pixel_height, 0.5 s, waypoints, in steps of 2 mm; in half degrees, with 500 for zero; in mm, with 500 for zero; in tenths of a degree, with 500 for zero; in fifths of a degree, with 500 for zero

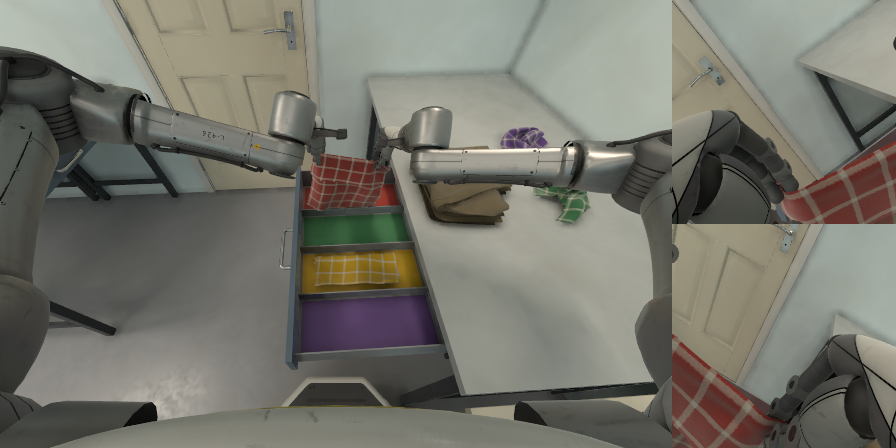R 122 457 584, -18 98 12, -11 -15 98, 0, tips 17 43 136, 26 56 136, 7 57 136, -11 51 132. L -47 416 565, 5 98 17, -2 17 -98, 24, tips 15 -30 135, 25 -71 135, 6 -71 135, -11 -71 132. Base. Head 0 52. Camera 1375, 0 79 62, 100 0 0

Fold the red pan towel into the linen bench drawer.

R382150477504499488501t503522492i496487496m499493497r500500500 L318151486500501498499t500500500i500500500m500500500r500500500 B500500500
